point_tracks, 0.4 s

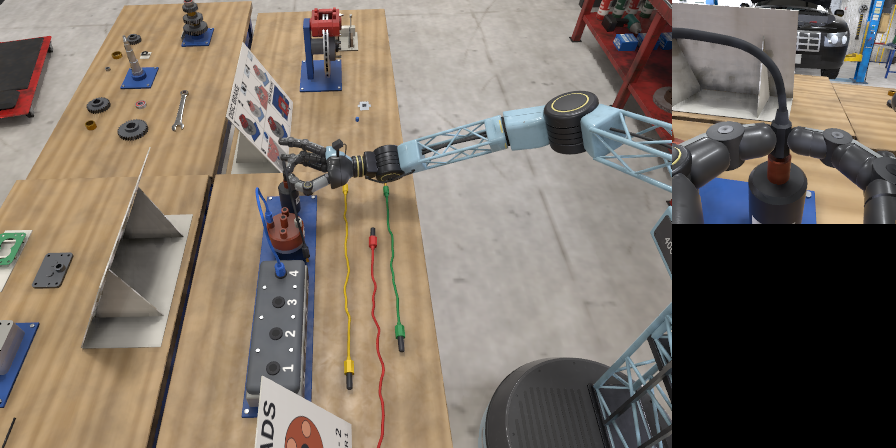R -131 -138 1336, -99 10 -6, -12 -77 63, 8, tips 0 -19 159, 30 95 176, 0 13 161, -30 94 177. Camera 1928, -3 -64 -77
0: (330.8, 168.0, 1.344)
1: (287.2, 175.7, 1.328)
2: (286.7, 168.4, 1.345)
3: (0.000, -0.019, 0.159)
4: (0.030, 0.095, 0.176)
5: (0.000, 0.013, 0.161)
6: (-0.030, 0.094, 0.177)

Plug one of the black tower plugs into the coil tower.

0: (330.2, 170.3, 1.350)
1: (286.7, 177.1, 1.337)
2: (286.3, 172.0, 1.350)
3: (0.000, 0.000, 0.148)
5: (0.000, -0.016, 0.139)
6: (-0.030, 0.095, 0.176)
